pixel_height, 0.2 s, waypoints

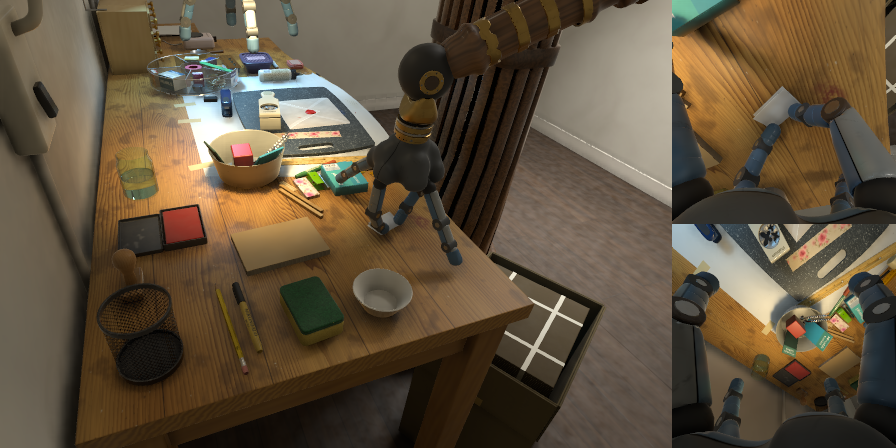R -183 212 936, 0 100 0, 36 0 -93, 195, tips 0 -110 179, 109 0 179, 0 109 179, -109 0 179. L 129 471 651, -5 100 5, 74 0 67, 22, tips 0 21 178, 146 0 158, 0 -20 178, -143 0 160. Camera 489, 3 60 80, 100 -5 0

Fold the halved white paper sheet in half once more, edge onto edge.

R240029277 L391220019500500500499t500500501i497500503m500501500r498500498
